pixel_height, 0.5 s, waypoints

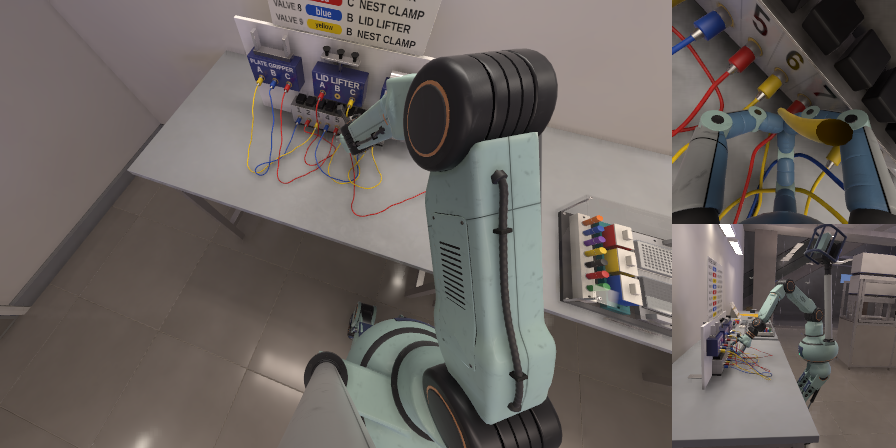R 61 621 569, 2 76 65, 100 -1 -1, 1, tips 0 -8 132, 7 3 130, -6 6 133. Base. Head 18 68. Camera 661, 0 93 37, 100 0 0

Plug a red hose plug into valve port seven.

R352139040500500500524t500488500i510507503m488504500 B500500500 E499500
